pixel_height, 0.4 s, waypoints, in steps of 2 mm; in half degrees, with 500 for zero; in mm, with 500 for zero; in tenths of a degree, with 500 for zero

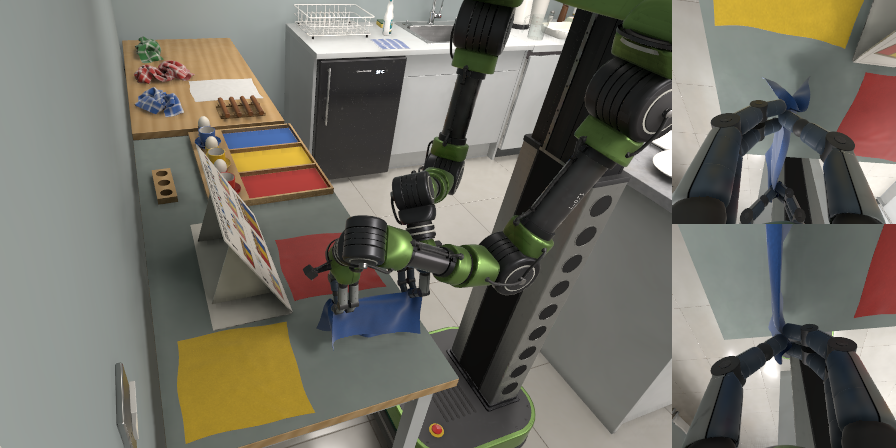R 229 745 768, 0 100 0, -36 0 93, 0, tips 0 -5 141, 12 7 144, -12 7 144. L 65 731 705, 0 100 0, -36 0 93, 0, tips 0 3 141, 12 -6 144, -12 -9 144. Base. Camera 1685, 5 60 80, 100 -8 0

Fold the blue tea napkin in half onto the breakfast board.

R407275479500500500500t500515492i500486493m500486494 L336288483500500500500t500485491i500512494m500513494 B500500500
